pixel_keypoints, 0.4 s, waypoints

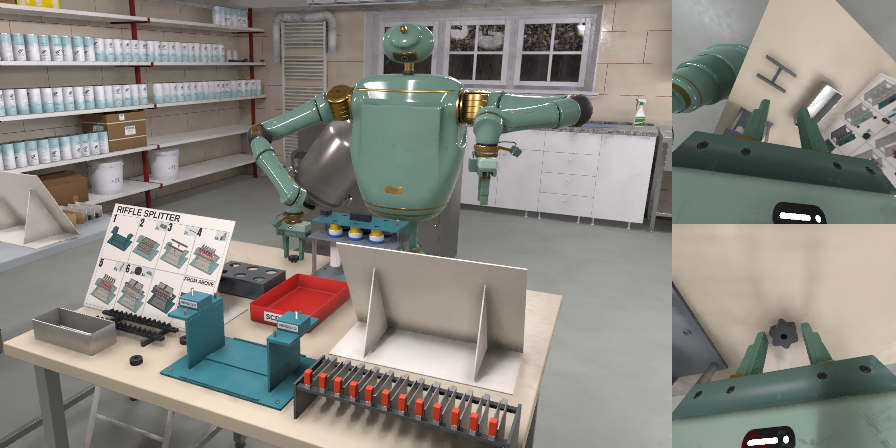R -144 107 1959, -1 96 27, -90 -13 41, 48. L 411 -71 1603, -1 96 28, -11 27 -96, 40. Base. Camera 663, 1 -96 -27

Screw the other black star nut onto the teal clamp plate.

R457498501466550500449545500 L648397500
